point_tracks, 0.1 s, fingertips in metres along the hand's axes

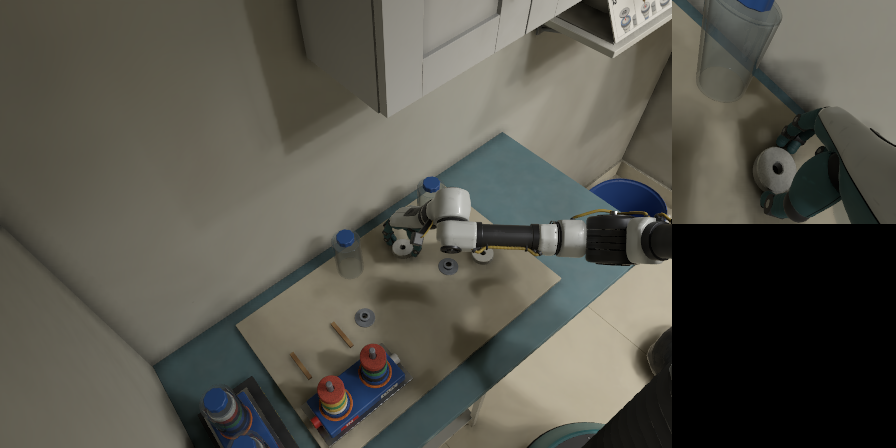R 165 53 1282, 5 66 75, -77 -45 45, 53, tips 15 12 124, 24 81 126, 6 80 126, -10 40 66, -21 39 60. Base. Camera 1965, -12 -59 -80
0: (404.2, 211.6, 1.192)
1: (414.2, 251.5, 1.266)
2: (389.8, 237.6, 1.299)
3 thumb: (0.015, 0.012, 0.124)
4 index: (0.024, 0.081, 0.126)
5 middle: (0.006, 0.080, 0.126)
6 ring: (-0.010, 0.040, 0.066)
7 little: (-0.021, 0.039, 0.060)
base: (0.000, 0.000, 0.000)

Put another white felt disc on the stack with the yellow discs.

0: (404.4, 212.8, 1.195)
1: (410.4, 250.2, 1.274)
2: (393.8, 240.7, 1.296)
3 thumb: (0.015, 0.022, 0.124)
4 index: (0.024, 0.072, 0.125)
5 middle: (0.006, 0.073, 0.126)
6 ring: (-0.010, 0.040, 0.065)
